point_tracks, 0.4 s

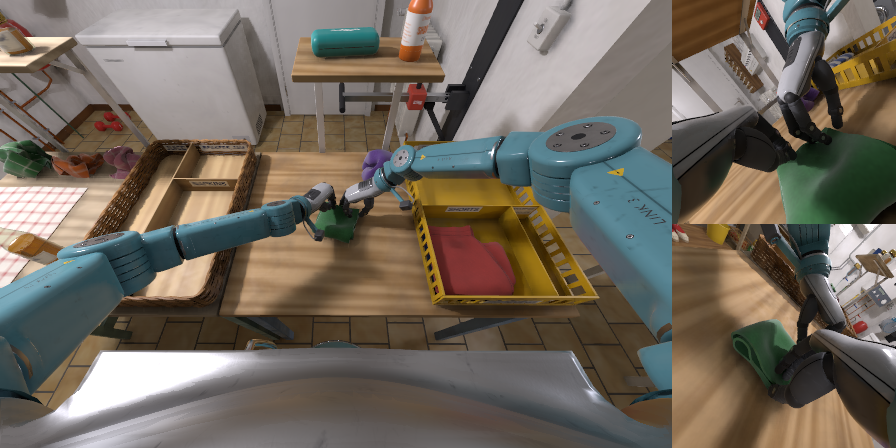R 60 -32 680, -3 54 84, -100 -9 2, 18, tips 15 30 124, 21 63 126, 4 63 125. L -12 -55 682, 31 25 92, -38 92 -12, 0, tips 12 -50 121, 20 -45 124, 4 -51 126. Base. Head 0 57. Camera 582, 0 -54 -84
0: (359.6, 185.5, 0.579)
1: (360.9, 212.9, 0.679)
2: (348.5, 211.8, 0.680)
3: (0.015, 0.030, 0.124)
4: (0.021, 0.063, 0.126)
5: (0.004, 0.063, 0.125)
10: (315.6, 189.7, 0.573)
11: (329.8, 208.0, 0.681)
12: (332.3, 202.0, 0.684)
13: (0.012, -0.050, 0.121)
14: (0.020, -0.045, 0.124)
15: (0.004, -0.051, 0.126)
base: (0.000, 0.000, 0.000)
head: (0.001, 1.000)

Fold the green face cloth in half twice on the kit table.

0: (359.6, 185.9, 0.580)
1: (360.9, 213.2, 0.681)
2: (348.6, 212.1, 0.681)
4: (0.021, 0.062, 0.125)
5: (0.004, 0.064, 0.126)
10: (316.8, 190.7, 0.576)
11: (327.2, 208.2, 0.688)
12: (329.7, 202.4, 0.691)
13: (0.018, -0.067, 0.113)
14: (0.018, -0.030, 0.116)
15: (0.005, -0.039, 0.121)
